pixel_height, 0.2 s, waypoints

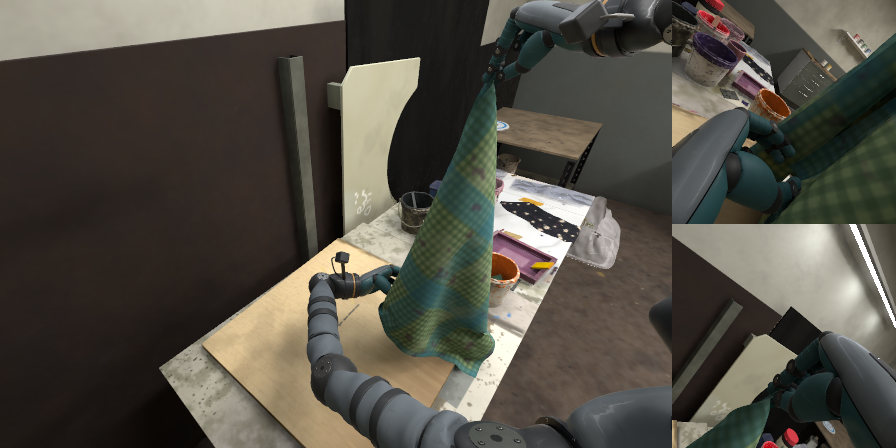R 233 110 527, -22 79 57, -28 -62 73, 0, tips 14 42 125, 24 47 125, 5 47 125, -10 43 56, -22 42 51. L 170 593 541, 85 21 -48, -49 0 -87, 22, tips 15 -28 124, 23 -65 125, 6 -65 125, -10 -40 66, -21 -39 59. Camera 803, -2 58 81, 100 3 0

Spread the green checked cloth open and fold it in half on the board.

R494073694500489500500t502519493i497492496m500493497r500500500l501499501 L414291210500500500512t500507500i500492500m500493500r500499499l500500500
